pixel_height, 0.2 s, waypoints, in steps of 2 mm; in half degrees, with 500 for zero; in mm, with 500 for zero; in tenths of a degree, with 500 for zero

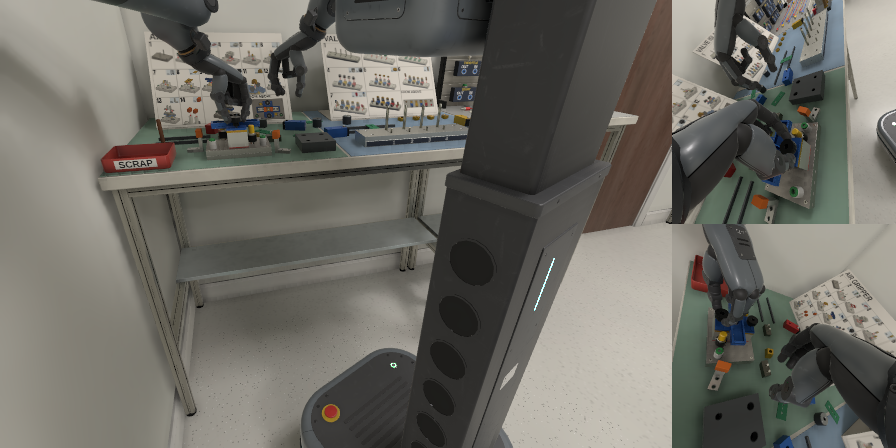R -117 116 915, 0 100 0, -92 0 39, 36, tips 17 20 124, 26 73 125, 6 73 125, -13 40 66. L -235 160 806, 0 100 -1, -59 -1 -81, 8, tips 17 -31 122, 25 -67 124, 6 -44 69, -13 -40 62. Base. Camera 1104, 0 48 88, 100 -1 0

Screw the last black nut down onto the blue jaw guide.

R288089494500500500501t500499500i500500500m500500500r500500500 L233115472500601498492t501489496i499513496m500500495r500499496 B500500500
